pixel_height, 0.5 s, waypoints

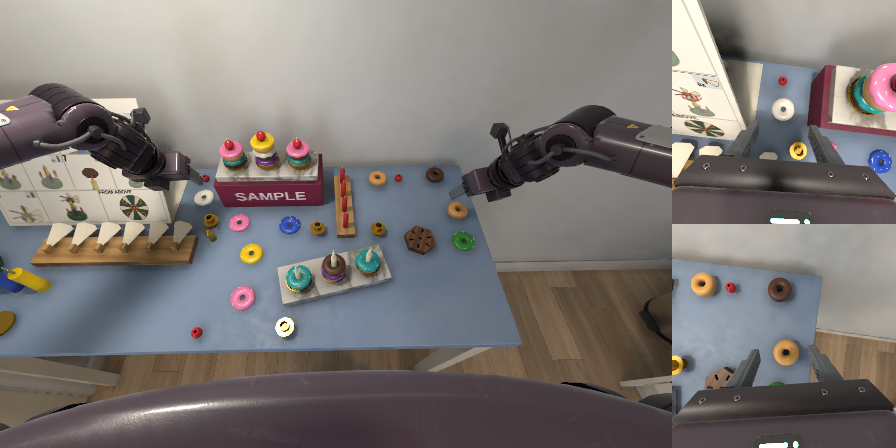R 323 541 456, -10 91 41, 97 0 25, 68. L -364 510 461, -2 90 43, 100 0 6, 70. Base. Head -2 56. Camera 632, 0 83 55, 100 0 0

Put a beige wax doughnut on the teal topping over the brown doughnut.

R465196068500500500500 L180180123 B500500500
